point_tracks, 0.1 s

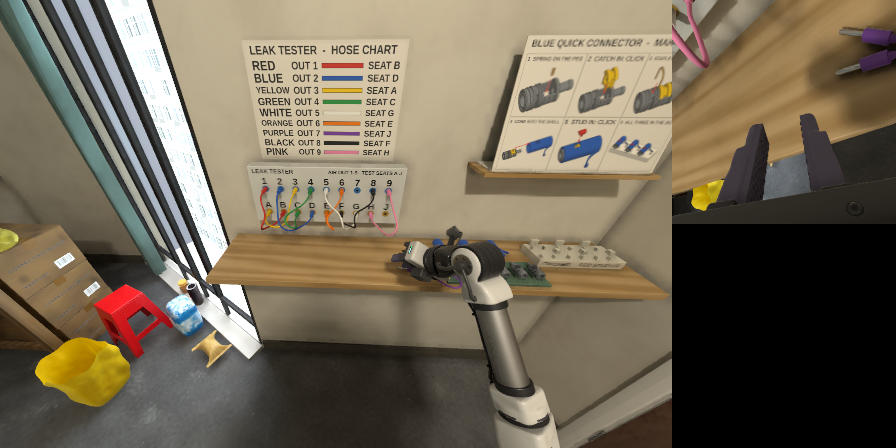R 177 101 610, -34 15 93, 84 49 23, 27. Base. Camera 1365, 0 -84 -54
0: (432.8, 260.3, 0.498)
1: (393.3, 256.3, 0.604)
2: (406.6, 264.0, 0.615)
base: (0.000, 0.000, 0.000)

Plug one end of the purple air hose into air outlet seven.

0: (442.9, 253.2, 0.505)
1: (401.7, 258.0, 0.606)
2: (415.9, 261.1, 0.619)
